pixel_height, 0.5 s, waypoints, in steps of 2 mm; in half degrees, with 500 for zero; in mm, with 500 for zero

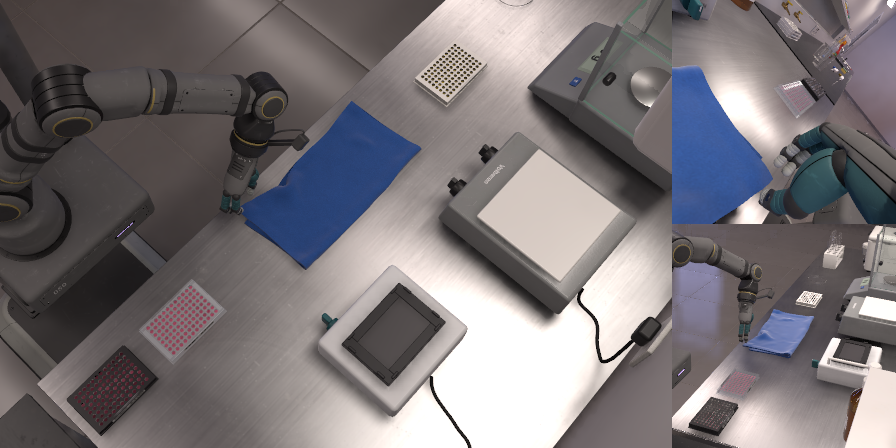R -150 1358 628, 0 100 0, -53 0 -85, 26, tips 13 20 104, 18 59 105, 4 59 105. Camera 2295, 1 92 39, 100 -1 0

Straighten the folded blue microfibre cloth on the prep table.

R247203462500527501501t500500500i500500500m500500499
